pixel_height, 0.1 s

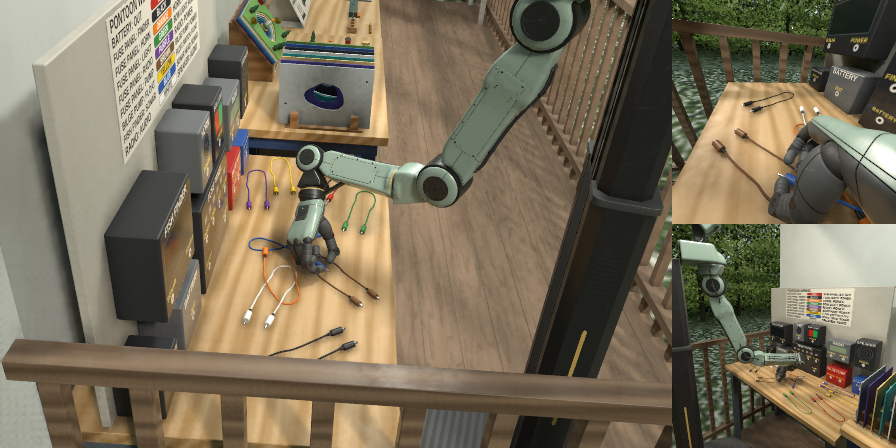R 31 954 1280, 41 87 -26, -55 1 -84, 11, tips 22 35 128, 23 78 130, 8 52 90, -14 48 80. Base. Camera 964, 3 54 84, 100 -6 0

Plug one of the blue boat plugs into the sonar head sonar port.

R325271002500500500501t500499501i500500500m500500500r500500500 B500500500
